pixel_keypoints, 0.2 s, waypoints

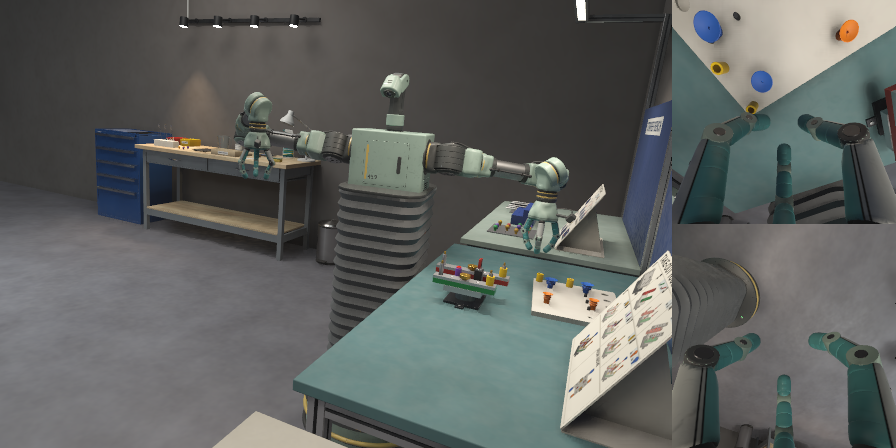R -285 -177 1751, -7 97 23, -93 -15 32, 63, tips 0 -39 147, 34 20 147, -34 20 147. L 635 75 1547, -8 97 22, -43 17 -89, 37, tips 0 27 146, 23 -13 147, -23 -13 147. Base. Camera 513, 7 -97 -23

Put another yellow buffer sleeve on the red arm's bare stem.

R421374500429426501411422499t500499500i500500500m500500500 L711487530704544533705539527t500499500i500500500m500500500 B500500500
